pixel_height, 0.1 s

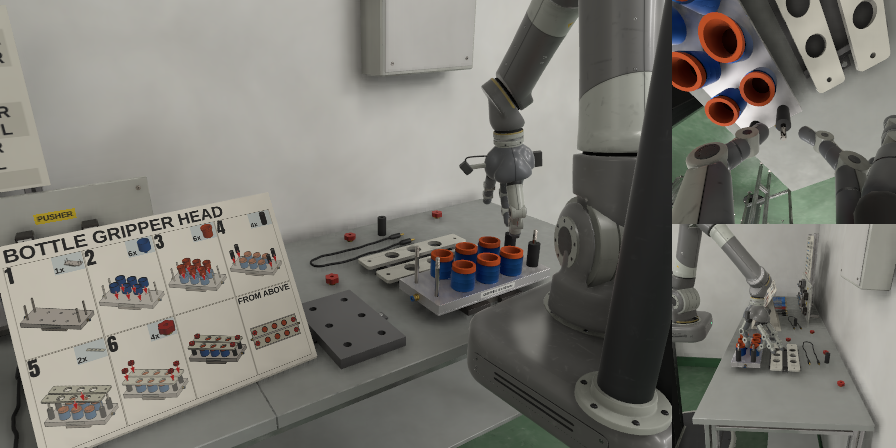R 371 399 1025, 12 99 1, 10 -2 99, 40, tips 0 -33 176, 30 125 157, 0 30 178, -30 125 157. Base. Camera 524, -1 36 93, 100 4 0

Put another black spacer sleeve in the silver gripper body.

R509210150499497500501t500500500i500500500m500500500r500500500 B500500500
